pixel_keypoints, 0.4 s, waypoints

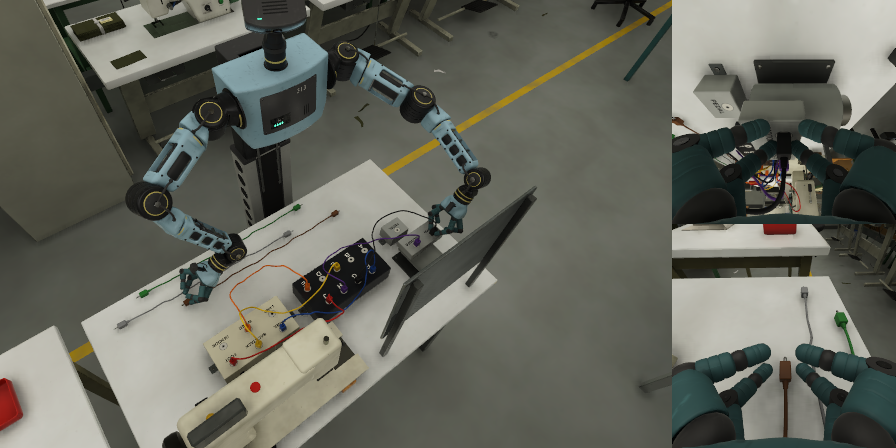R -474 226 1323, -71 70 9, -61 -68 41, 20, tips 19 -19 109, 19 18 108, -19 21 131, -19 -21 131. L 341 18 1417, -45 73 52, 61 68 -42, 24, tips 19 20 109, 19 -20 109, -19 -13 129, -19 13 129. Base. Camera 1306, 6 -55 -83

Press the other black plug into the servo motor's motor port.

R376566500354614498346596501i500500501m500500500r500499499 L620468501603512503595502500i500500500m500515494r500485494 B500500500
